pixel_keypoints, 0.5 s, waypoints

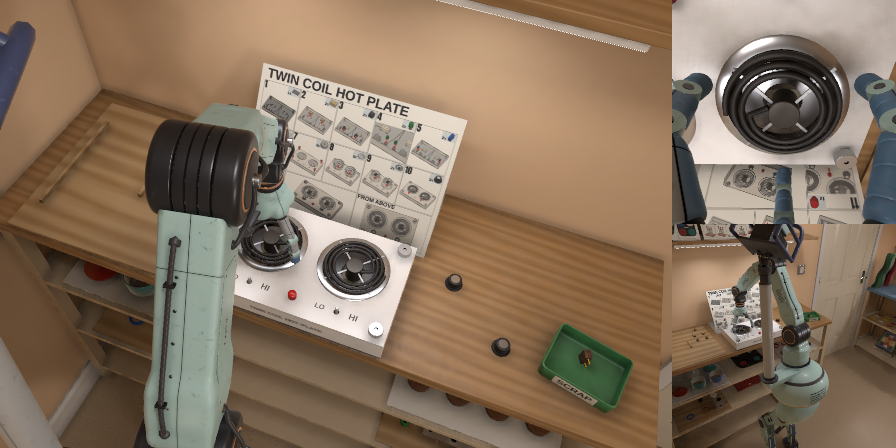R -127 14 1155, -4 60 80, -64 -63 44, 137, tips 0 -77 146, 66 38 147, -66 38 147. Base. Camera 1030, 5 -60 -80

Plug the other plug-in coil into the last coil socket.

R431450499453540506417481493t500515500i482489500m518489500
